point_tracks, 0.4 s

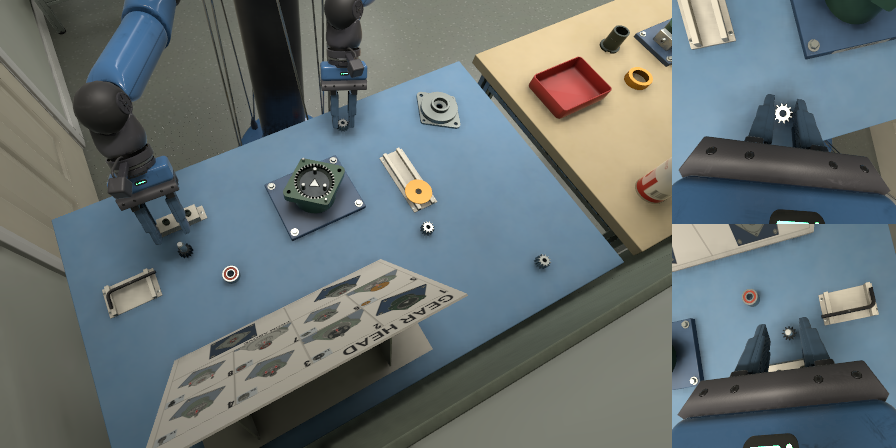R -292 11 713, 22 81 54, -91 37 -19, 40. L 16 -231 905, 1 83 55, -100 4 -6, 26. Base. Camera 763, 3 -40 -92
0: (136.5, 169.1, 0.648)
1: (186.0, 222.8, 0.719)
2: (152.7, 235.6, 0.708)
10: (342.5, 63.5, 0.839)
11: (332.0, 120.2, 0.904)
12: (352.3, 119.6, 0.906)
base: (0.000, 0.000, 0.000)

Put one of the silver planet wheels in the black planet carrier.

0: (136.5, 169.1, 0.648)
1: (186.0, 222.9, 0.719)
2: (152.7, 235.6, 0.708)
10: (342.1, 55.8, 0.808)
11: (337.4, 114.9, 0.873)
12: (346.8, 114.6, 0.875)
